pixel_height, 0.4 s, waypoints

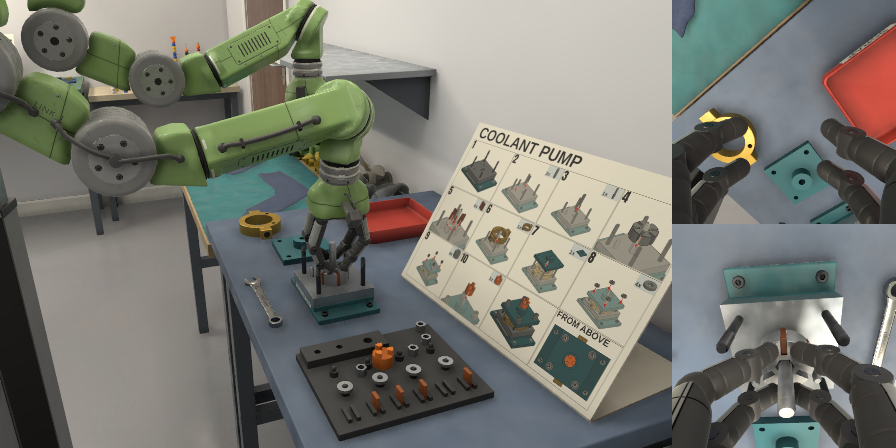R -8 408 847, -6 98 16, -95 -1 -32, 8, tips 18 -11 147, 18 13 146, -18 9 146, -18 -9 146. L -59 311 1188, 0 100 0, 95 0 -32, 55, tips 19 35 146, 18 -36 146, -18 -35 147, -18 35 146. Base. Camera 481, 0 38 93, 100 1 0

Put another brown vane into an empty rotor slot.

R333249089500500500508t500496500i500504500m500507500r500493500 L309147170500500500499t500500500i500499500m500500500r500500500 B500500500
